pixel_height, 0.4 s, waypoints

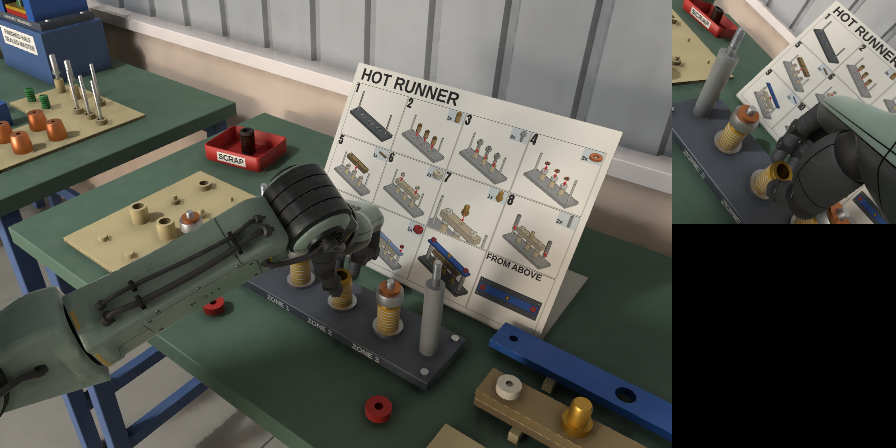R 3 524 651, 5 99 14, 33 -15 93, 18, tips 20 37 148, 31 75 149, 7 74 149, -13 51 67. Base. Camera 597, 0 56 83, 100 1 0

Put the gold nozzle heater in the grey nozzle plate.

R342274069485500505485t504533486i497481493m500484493r500500500 B500500500
